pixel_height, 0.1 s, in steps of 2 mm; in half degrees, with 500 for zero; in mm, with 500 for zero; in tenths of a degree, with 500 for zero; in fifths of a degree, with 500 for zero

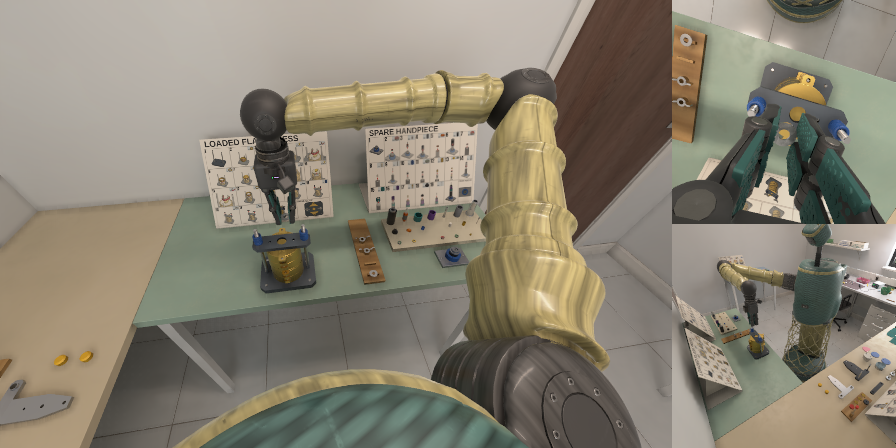R -124 422 478, 1 100 0, -99 1 -14, 19. Base. Head -33 44. Camera 1450, 0 70 72, 100 0 0

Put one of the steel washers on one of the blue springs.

R263213512500500501481 B500500500 E501500
